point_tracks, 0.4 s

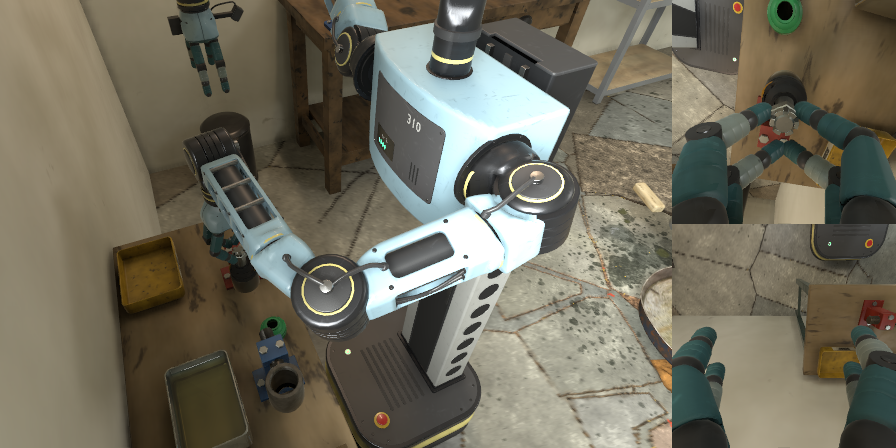R -269 -320 917, 0 69 72, 41 66 -63, 112, tips 19 -66 131, 19 66 131, -19 66 131, -19 -66 131. L -191 46 821, 1 70 72, -81 42 -40, 17, tips 20 16 130, 19 -17 131, -19 -6 127, -19 6 127. Base. Camera 778, 0 -69 -72
0: (195.0, 14.0, 0.830)
1: (201.7, 59.6, 0.958)
2: (215.5, 87.1, 0.875)
3: (0.019, -0.066, 0.131)
4: (0.019, 0.066, 0.131)
5: (-0.019, 0.066, 0.131)
6: (-0.019, -0.066, 0.131)
10: (222.6, 200.9, 0.735)
11: (226.0, 251.4, 0.814)
12: (243.6, 242.7, 0.829)
13: (0.020, 0.016, 0.130)
14: (0.019, -0.017, 0.131)
15: (-0.019, -0.006, 0.127)
16: (-0.019, 0.006, 0.127)
base: (0.000, 0.000, 0.000)

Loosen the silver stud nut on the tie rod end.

0: (194.7, 14.1, 0.831)
1: (201.5, 59.7, 0.960)
2: (215.1, 87.0, 0.877)
10: (218.4, 200.9, 0.734)
11: (226.6, 250.5, 0.814)
12: (234.4, 243.3, 0.827)
13: (0.019, 0.004, 0.125)
14: (0.019, 0.002, 0.122)
15: (-0.019, 0.002, 0.123)
16: (-0.019, -0.002, 0.123)
